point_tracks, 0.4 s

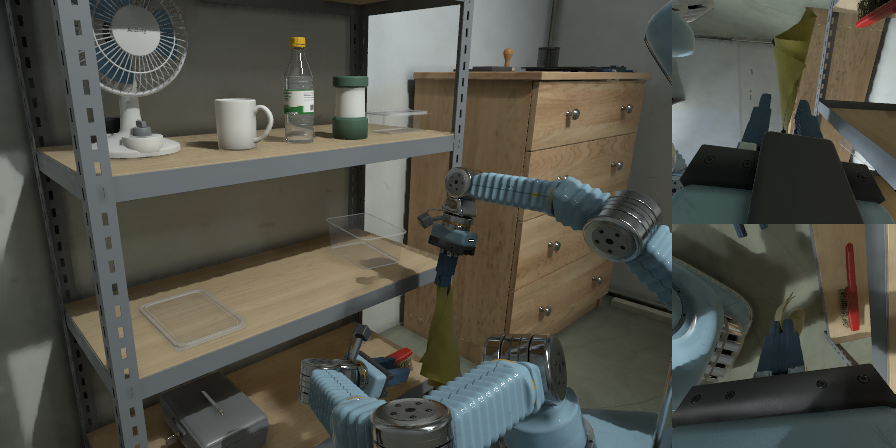R 241 128 1104, -19 97 16, -58 -25 78, 2. L 127 306 1029, 71 11 70, -64 -33 69, 32. Camera 942, 0 -96 -29
0: (454.2, 228.2, 1.085)
1: (445.5, 281.1, 1.096)
2: (438.2, 277.9, 1.113)
10: (356.9, 374.6, 0.945)
11: (386.5, 362.0, 1.047)
12: (404.3, 375.1, 1.011)

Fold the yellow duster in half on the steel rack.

0: (462.8, 226.0, 1.105)
1: (445.0, 275.9, 1.090)
2: (438.2, 273.2, 1.106)
10: (356.8, 374.6, 0.945)
11: (386.4, 362.0, 1.047)
12: (404.2, 375.2, 1.011)
